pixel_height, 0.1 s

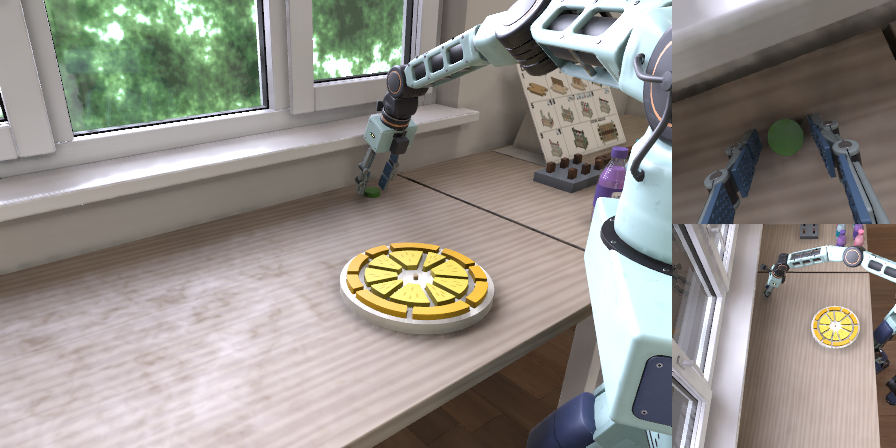R 88 435 1175, -21 91 35, 86 0 51, 56. Base. Camera 466, 0 42 91, 100 0 0

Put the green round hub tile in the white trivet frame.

R372182032500500500475 B500500500
